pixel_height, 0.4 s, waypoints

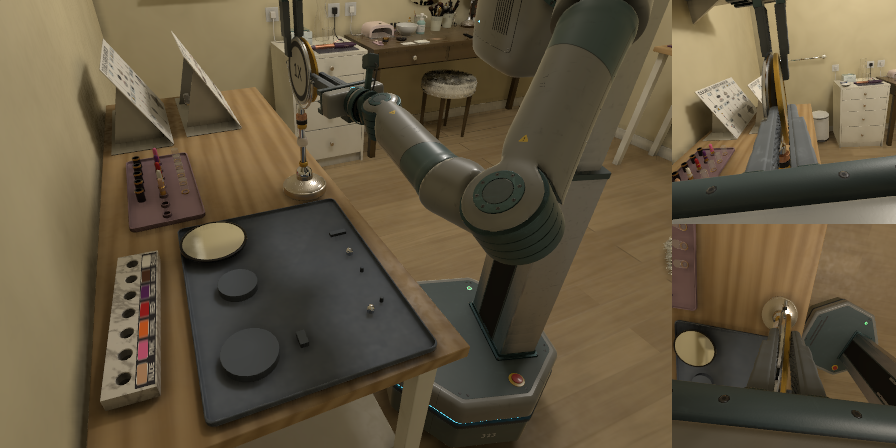R -101 254 1070, 0 100 0, 91 -1 41, 15. L -37 291 965, -48 0 88, 88 -4 48, 11. Base. Camera 614, 0 58 81, 100 0 0

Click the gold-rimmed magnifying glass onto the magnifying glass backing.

R292049360500501501485 L324080324500500500499 B500500500
